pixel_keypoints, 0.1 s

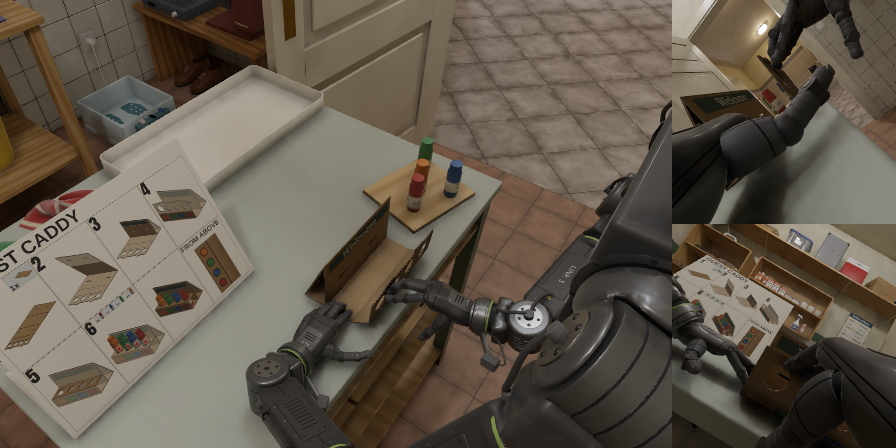R 125 162 938, -68 37 63, -59 -79 -17, 81, tips 12 -11 103, 17 85 105, 4 89 105, -11 89 103, -23 85 87. L -2 211 988, 27 23 93, -44 89 -9, 34, tips 93 -46 46, 17 -92 103, 2 -93 104, -11 -94 101, -28 -77 91. Base. Camera 838, 1 -69 -72

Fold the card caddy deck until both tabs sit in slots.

R614594500578657501545593505t500500501i500503498m500500500r500502499l499503498 L478663503494683503502654502i499506502m502509501r500499500l500499500 B500500500
